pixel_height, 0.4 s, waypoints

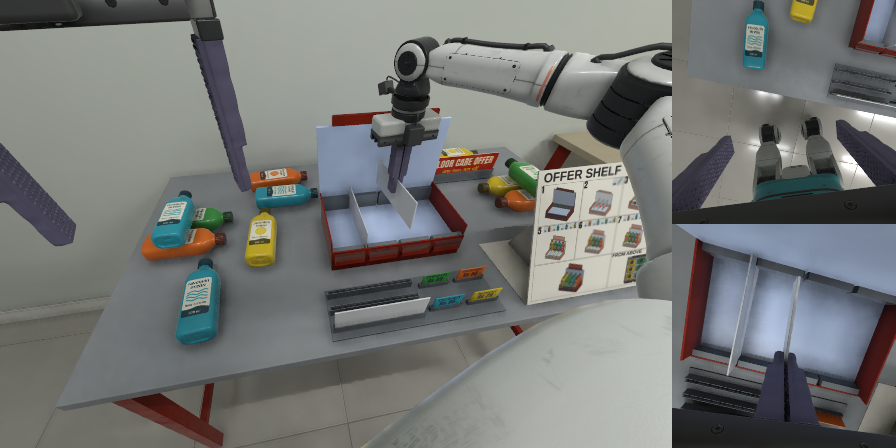R 139 360 517, 0 100 0, 96 0 28, 2. L -151 136 179, 0 100 0, 87 0 50, 128. Base. Head -30 43. Camera 549, 0 68 73, 100 0 0

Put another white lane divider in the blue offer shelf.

R392191156501513500498 L158196412 E500500
